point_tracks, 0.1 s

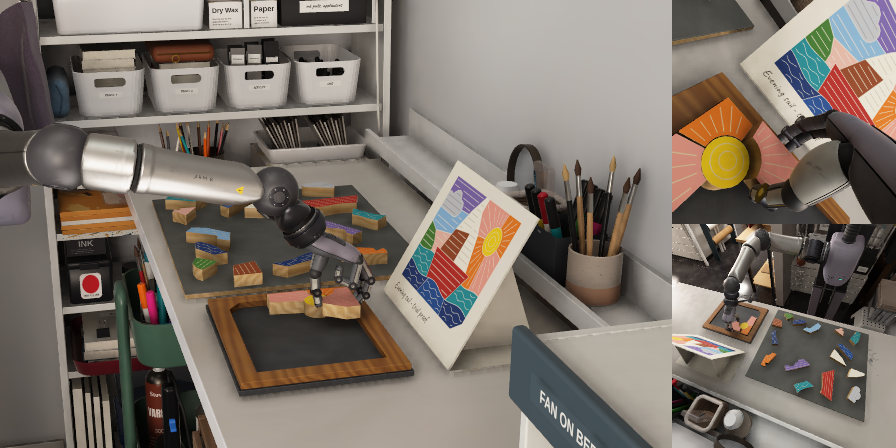R 5 110 1638, 1 95 31, 97 -8 23, 45, tips 13 9 105, 20 67 105, 5 67 105, -8 36 47. Base. Camera 675, 0 -95 -32
0: (337.9, 220.0, 1.601)
1: (316.9, 298.7, 1.630)
2: (359.4, 294.6, 1.645)
3: (0.013, 0.009, 0.105)
4: (0.020, 0.067, 0.105)
5: (0.005, 0.067, 0.105)
6: (-0.008, 0.036, 0.047)
base: (0.000, 0.000, 0.000)

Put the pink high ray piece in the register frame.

0: (336.6, 222.2, 1.604)
1: (320.6, 300.4, 1.635)
2: (353.4, 297.1, 1.646)
3: (0.013, 0.021, 0.104)
4: (0.020, 0.061, 0.105)
5: (0.005, 0.061, 0.104)
6: (-0.008, 0.035, 0.047)
